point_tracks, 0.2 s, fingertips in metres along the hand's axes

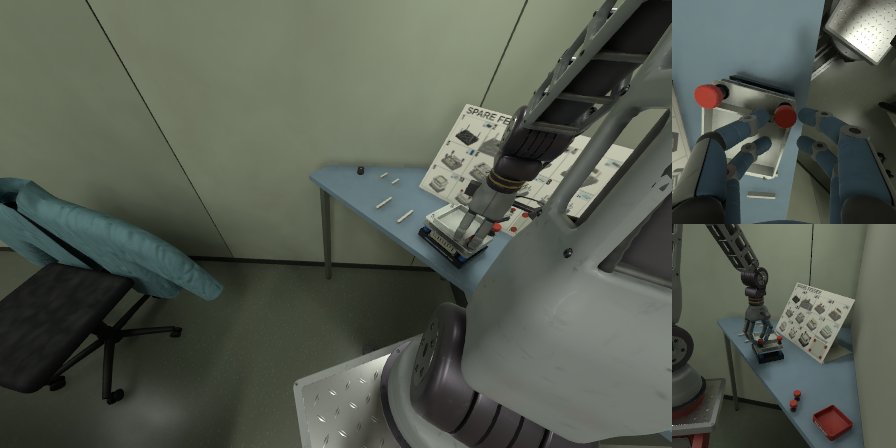R 326 26 548, 0 69 73, -66 55 -52, 31, tips 18 -23 146, 18 24 147, -18 23 146, -18 -23 147. Base. Camera 527, 0 -69 -73
0: (493.3, 195.4, 0.461)
1: (471.9, 227.7, 0.561)
2: (464.5, 239.7, 0.535)
3 thumb: (0.018, -0.023, 0.146)
4 index: (0.018, 0.024, 0.147)
5 middle: (-0.018, 0.023, 0.146)
6 ring: (-0.018, -0.023, 0.147)
base: (0.000, 0.000, 0.000)

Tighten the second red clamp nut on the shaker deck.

0: (493.8, 195.0, 0.460)
1: (472.1, 227.3, 0.560)
2: (465.0, 239.5, 0.533)
3 thumb: (0.018, -0.024, 0.147)
